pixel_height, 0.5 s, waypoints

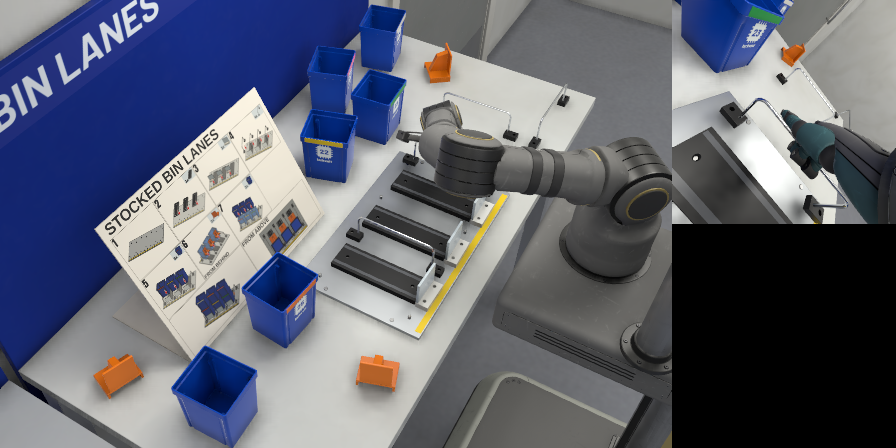R 220 1114 1168, -1 99 -11, 46 11 88, 0, tips 53 81 67, 20 39 47, 4 38 45. Base. Camera 1159, -1 74 68, 100 1 0

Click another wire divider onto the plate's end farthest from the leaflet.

R445169047500500500500t496502499i500502499m500503499 B500500500
